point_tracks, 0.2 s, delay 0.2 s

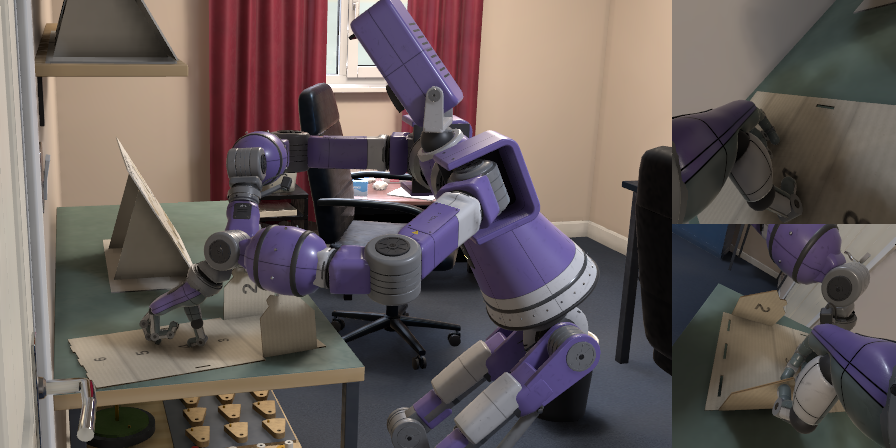R -171 96 1799, -3 97 25, -2 25 -97, 0, tips 17 35 106, 19 53 108, 6 44 73, -10 40 64. L -292 223 1673, -3 97 25, 99 6 -12, 30, tips 16 -16 107, 16 -78 108, 6 -44 74, -10 -41 66. Base. Camera 1460, 3 -97 -25
0: (247.5, 212.4, 1.769)
1: (247.9, 270.7, 1.809)
2: (246.8, 273.8, 1.789)
3: (0.017, 0.035, 0.106)
4: (0.019, 0.053, 0.108)
5: (0.006, 0.044, 0.073)
6: (-0.010, 0.040, 0.064)
10: (172.6, 283.1, 1.643)
11: (186.8, 347.4, 1.670)
12: (160.0, 345.2, 1.676)
13: (0.016, -0.016, 0.107)
14: (0.016, -0.078, 0.108)
15: (0.006, -0.044, 0.074)
16: (-0.010, -0.041, 0.066)
base: (0.000, 0.000, 0.000)

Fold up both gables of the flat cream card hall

0: (225.2, 208.2, 1.746)
1: (226.5, 267.3, 1.786)
2: (224.5, 270.5, 1.766)
3: (0.019, 0.045, 0.101)
4: (0.021, 0.044, 0.102)
5: (0.006, 0.044, 0.069)
6: (-0.010, 0.040, 0.060)
10: (172.8, 285.4, 1.644)
11: (187.4, 349.5, 1.670)
12: (160.8, 347.5, 1.677)
13: (0.017, -0.016, 0.107)
14: (0.016, -0.078, 0.109)
15: (0.006, -0.044, 0.073)
